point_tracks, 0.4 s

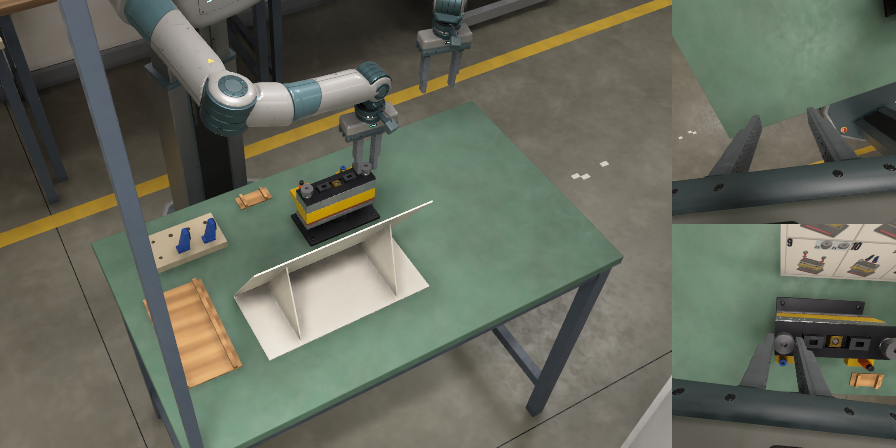R 71 -143 1886, -2 64 77, -92 29 -27, 29. L 264 -364 2030, -2 64 77, -96 21 -20, 68. Base. Camera 1506, 2 -64 -77
0: (367.1, 127.8, 1.794)
1: (373.7, 161.4, 1.893)
2: (355.2, 166.9, 1.879)
10: (442.0, 45.9, 1.939)
11: (420.3, 86.4, 2.021)
12: (451.7, 80.6, 2.039)
base: (0.000, 0.000, 0.000)

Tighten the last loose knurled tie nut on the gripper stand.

0: (366.6, 128.1, 1.793)
1: (376.0, 160.9, 1.894)
2: (351.8, 168.0, 1.877)
10: (441.8, 45.8, 1.938)
11: (420.1, 86.3, 2.021)
12: (451.5, 80.5, 2.039)
